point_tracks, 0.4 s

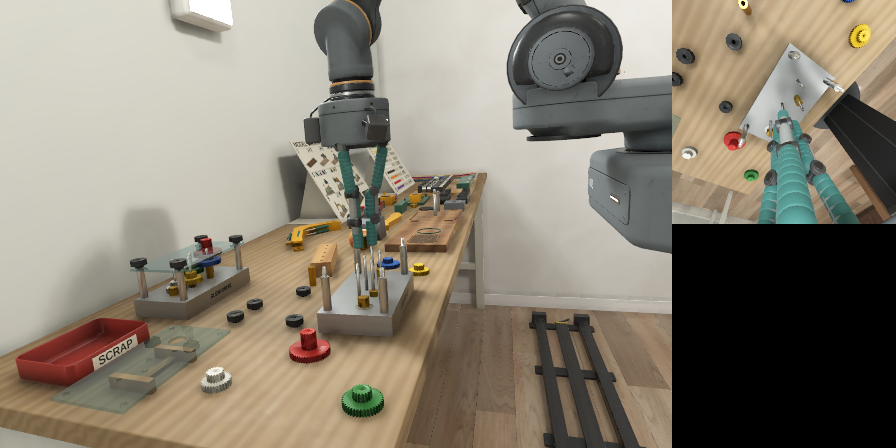R 40 21 665, 8 98 19, 53 -20 83, 11. Base. Camera 1062, -8 -98 -19
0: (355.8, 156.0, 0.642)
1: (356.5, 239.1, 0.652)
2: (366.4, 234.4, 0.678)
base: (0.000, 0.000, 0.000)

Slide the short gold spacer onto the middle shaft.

0: (355.7, 160.3, 0.643)
1: (358.5, 242.3, 0.658)
2: (365.4, 239.1, 0.674)
